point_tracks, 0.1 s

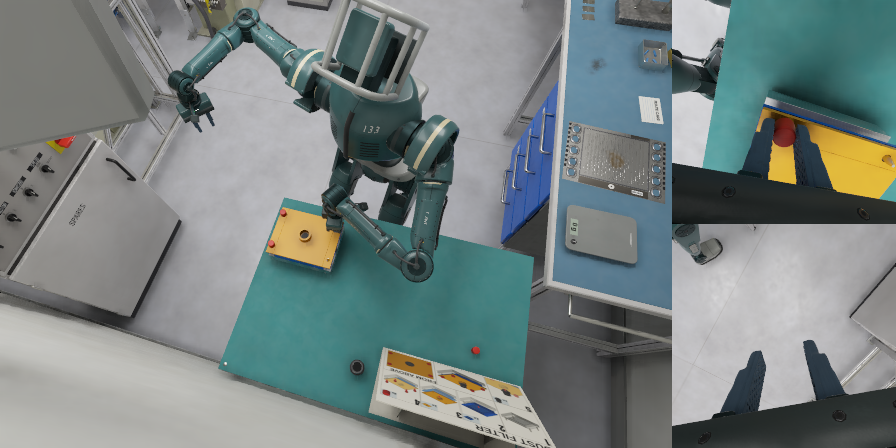R -478 -361 1366, 5 40 91, -85 49 -17, 40. L 7 6 1265, 5 40 91, -18 90 -39, 21. Base. Camera 1251, -5 -40 -91
0: (191.4, 101.6, 1.257)
1: (212.0, 120.9, 1.372)
2: (197.1, 128.2, 1.361)
10: (335.2, 209.4, 1.155)
11: (335.9, 230.3, 1.257)
12: (338.1, 219.4, 1.273)
base: (0.000, 0.000, 0.000)

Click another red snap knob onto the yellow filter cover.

0: (191.3, 101.8, 1.257)
1: (211.8, 121.0, 1.371)
2: (197.0, 128.3, 1.361)
10: (335.0, 209.7, 1.155)
11: (335.2, 233.0, 1.253)
12: (338.4, 217.2, 1.276)
